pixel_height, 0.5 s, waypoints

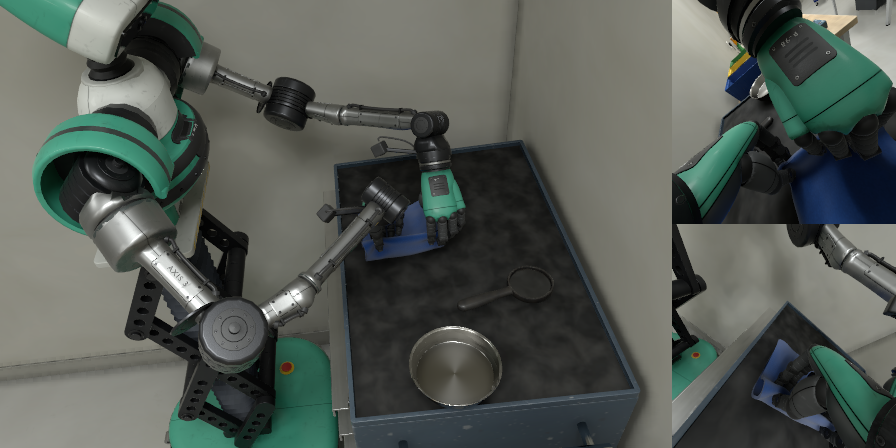R -24 836 819, 0 100 0, -8 0 100, 6, tips 14 32 125, 22 52 126, 4 52 126, -13 48 123, -28 49 109. L 87 840 819, -1 100 1, -8 -1 100, 5, tips 15 -34 125, 21 -54 126, 4 -54 126, -13 -47 122, -28 -49 109. Camera 889, -9 69 72, 99 13 0

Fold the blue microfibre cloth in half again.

R378245042500500500494t502520494i499491496m500494497r500498499l500500500 L433242038500500499495t501482494i499510497m500506498r500500500l500499500
